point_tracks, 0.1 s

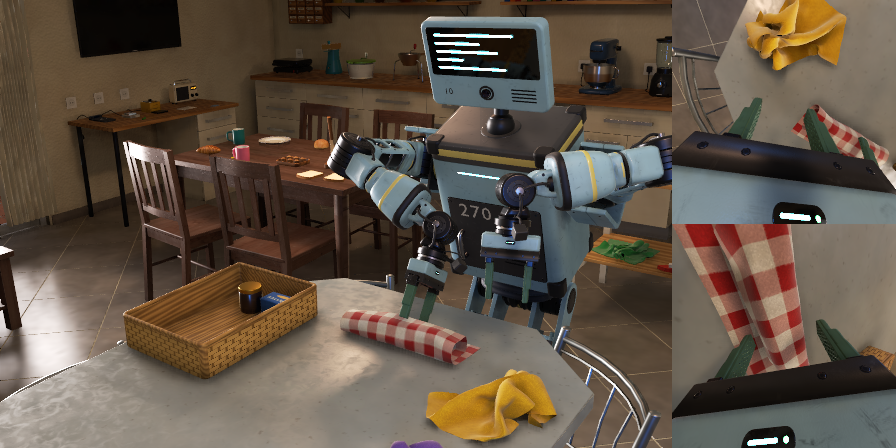R 177 207 1627, -30 95 -11, -53 -26 -81, 86. L 341 141 1440, -6 99 8, -95 -8 29, 60. Base. Camera 1685, -3 -95 -32
0: (428.6, 264.0, 1.640)
1: (423.7, 318.4, 1.670)
2: (402.9, 311.1, 1.584)
10: (510.7, 233.8, 1.430)
11: (485.6, 291.4, 1.451)
12: (526.5, 295.8, 1.428)
base: (0.000, 0.000, 0.000)

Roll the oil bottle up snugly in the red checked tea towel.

0: (420.3, 263.7, 1.607)
1: (422.9, 314.0, 1.662)
2: (399.3, 318.2, 1.576)
10: (510.8, 233.8, 1.430)
11: (485.7, 291.4, 1.451)
12: (526.6, 295.8, 1.428)
